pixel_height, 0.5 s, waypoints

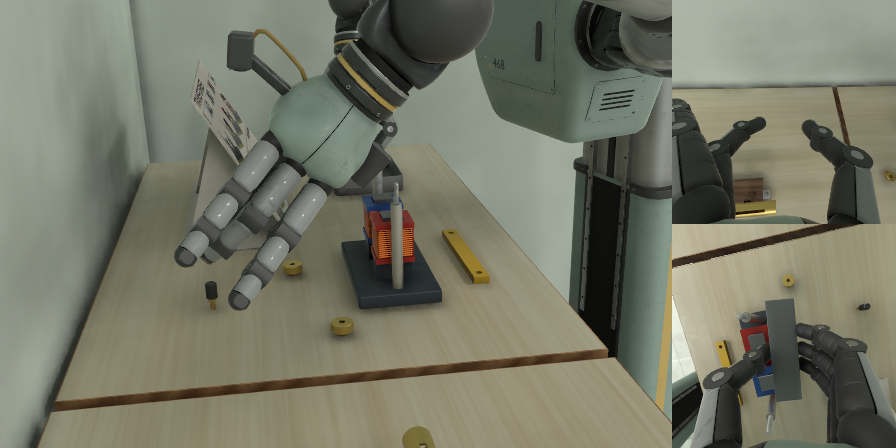R 13 315 1127, -4 94 -35, -100 -3 3, 24, tips 0 -21 144, 23 21 146, 0 21 146, -23 21 146. L -97 222 602, -72 70 0, 0 -1 100, 41, tips 0 30 144, 23 -101 130, 0 -29 146, -23 -102 130. Base. Camera 517, -2 34 94, 100 5 0

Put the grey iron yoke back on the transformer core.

R384146206500486500485t500528486i500484494m500485495r500483494 L224230295500500500501t500500500i500499499m500499500r500500500 B500500500
